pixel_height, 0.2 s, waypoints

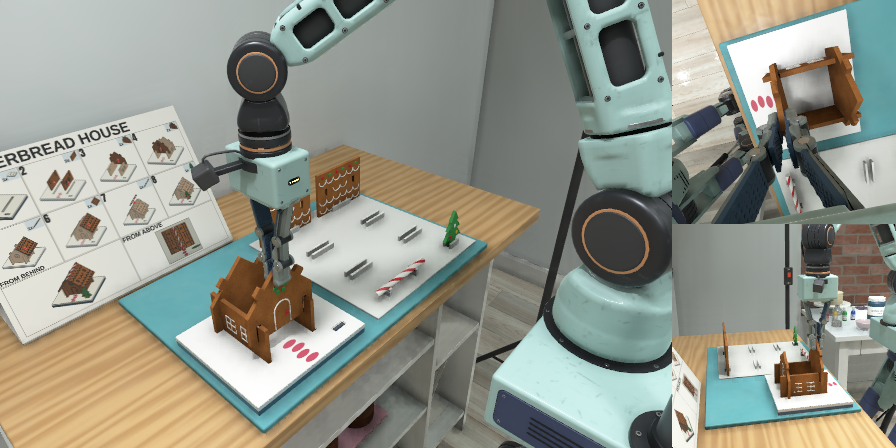R -90 416 579, 0 100 0, -73 0 68, 6. Base. Camera 579, -1 51 86, 100 2 0

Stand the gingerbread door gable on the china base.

R276269161500500501494 B500500500
